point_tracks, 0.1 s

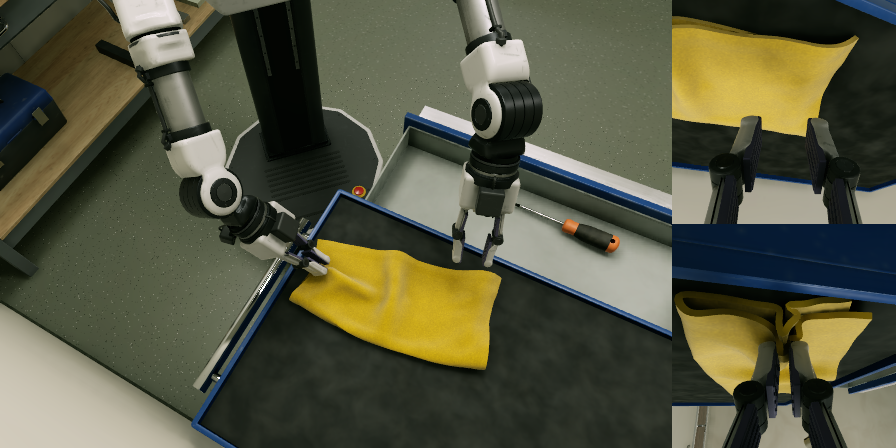R -30 64 841, 65 49 58, 23 -86 46, 7. L 202 41 768, -4 83 55, 98 13 -13, 31. Camera 1766, -5 -48 -88
0: (262.2, 226.6, 0.772)
1: (314.4, 269.9, 0.835)
2: (318.5, 255.3, 0.848)
10: (488.7, 179.6, 0.702)
11: (489.7, 253.5, 0.764)
12: (454.7, 248.7, 0.771)

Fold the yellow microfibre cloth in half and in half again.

0: (263.0, 227.9, 0.771)
1: (315.3, 270.5, 0.835)
2: (319.1, 257.2, 0.846)
10: (490.6, 182.1, 0.706)
11: (491.5, 255.1, 0.770)
12: (456.7, 250.3, 0.776)
